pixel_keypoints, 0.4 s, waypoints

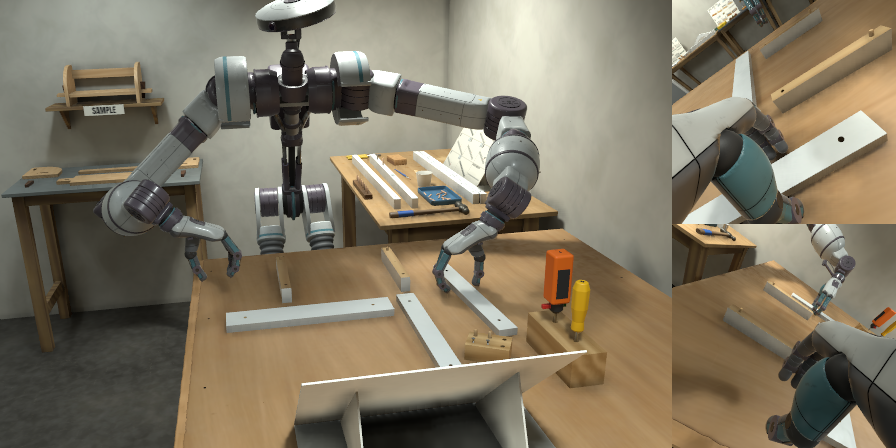R -307 121 1651, 17 93 33, 97 -21 9, 50, tips 22 22 153, 30 93 155, 6 93 154. L 324 150 1679, 4 95 31, 97 -10 20, 66, tips 21 -15 153, 30 -101 154, 6 -101 154. Base. Camera 1496, -3 -95 -31

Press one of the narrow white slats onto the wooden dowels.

R369504500369572500393564500t500500500i500499500m500500500 L623521500635583500609588501t500493500i500508500m500507500 B500500500
